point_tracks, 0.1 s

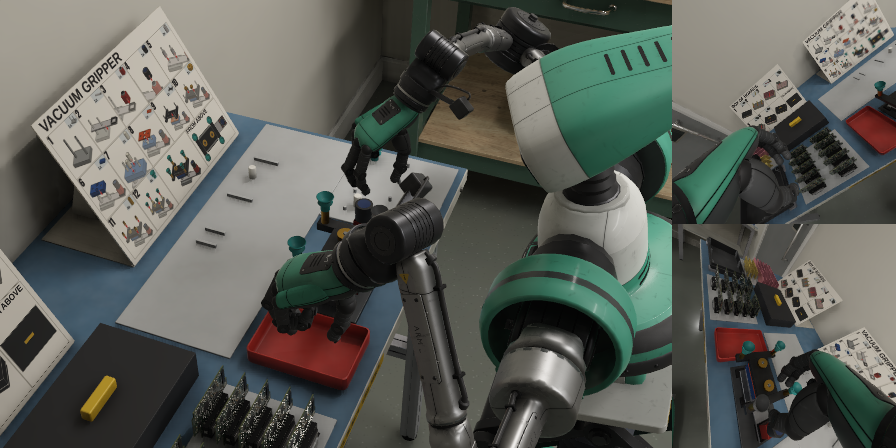R 69 -70 1527, 0 75 66, -92 26 -30, 40, tips 15 19 124, 23 74 126, 6 75 125, -10 40 66, -22 39 60. L -26 117 1103, 0 75 66, 93 25 -27, 34, tips 15 -23 124, 24 -71 125, 7 -71 125, -10 -40 66, -21 -39 60. Base. Camera 1169, 0 -75 -66
0: (380.6, 117.0, 1.447)
1: (395.2, 174.3, 1.536)
2: (361.1, 183.8, 1.518)
3: (0.015, 0.019, 0.124)
4: (0.023, 0.074, 0.126)
5: (0.006, 0.075, 0.125)
6: (-0.010, 0.040, 0.066)
7: (-0.022, 0.039, 0.060)
10: (311.4, 248.5, 1.023)
11: (334.4, 331.3, 1.095)
12: (291.2, 318.5, 1.110)
13: (0.015, -0.023, 0.124)
14: (0.024, -0.071, 0.125)
15: (0.007, -0.071, 0.125)
16: (-0.010, -0.040, 0.066)
17: (-0.021, -0.039, 0.060)
base: (0.000, 0.000, 0.000)

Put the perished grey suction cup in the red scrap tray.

0: (380.3, 118.4, 1.449)
1: (394.9, 175.6, 1.537)
2: (360.7, 185.1, 1.519)
7: (-0.020, 0.039, 0.060)
10: (311.3, 248.6, 1.023)
11: (334.2, 331.4, 1.095)
12: (291.2, 318.6, 1.110)
13: (0.015, -0.022, 0.124)
14: (0.024, -0.071, 0.126)
16: (-0.011, -0.040, 0.066)
